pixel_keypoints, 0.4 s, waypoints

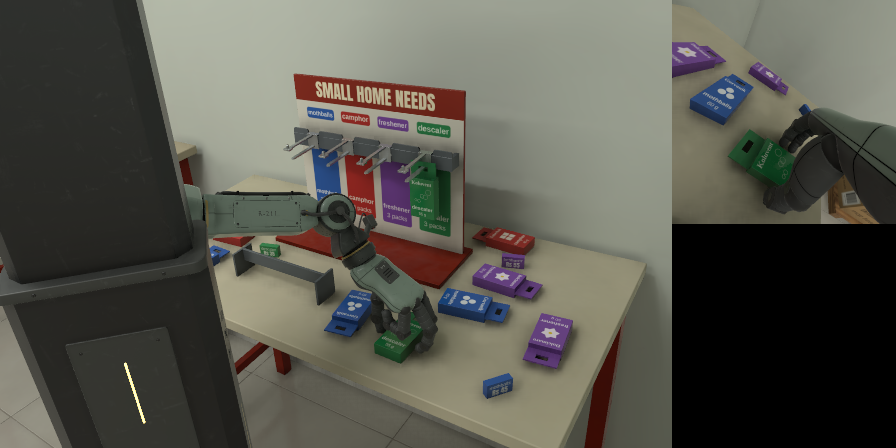R 124 205 1156, 9 88 47, 80 22 -56, 72, tips 20 11 149, 31 101 150, 8 102 150, -13 48 79. Base. Camera 1522, -9 -88 -47

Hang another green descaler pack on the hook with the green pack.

R562584501545652500585675502t500501500i500499500m500499500r500500500 B500500500
